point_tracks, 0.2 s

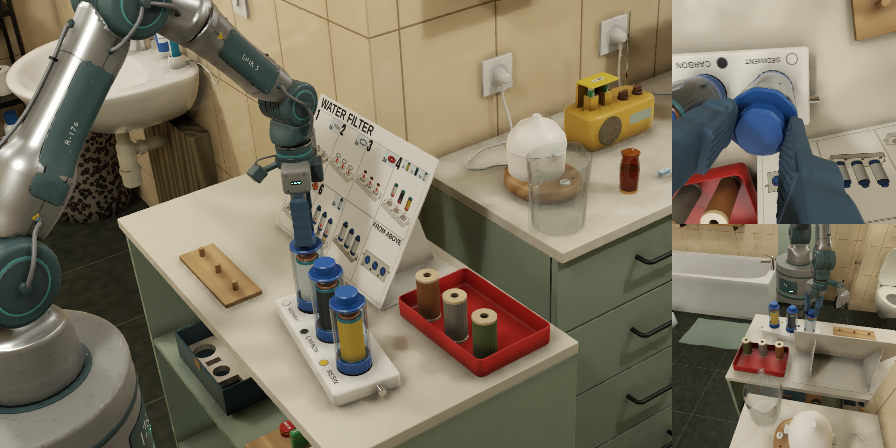R -56 10 1746, 10 87 49, -2 -49 87, 37. Base. Camera 1838, -10 -86 -50
0: (295.8, 168.5, 1.687)
1: (303.5, 236.6, 1.721)
2: (303.7, 220.8, 1.770)
base: (0.000, 0.000, 0.000)

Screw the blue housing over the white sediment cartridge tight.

0: (300.2, 170.2, 1.683)
1: (305.2, 232.8, 1.735)
2: (311.2, 227.3, 1.750)
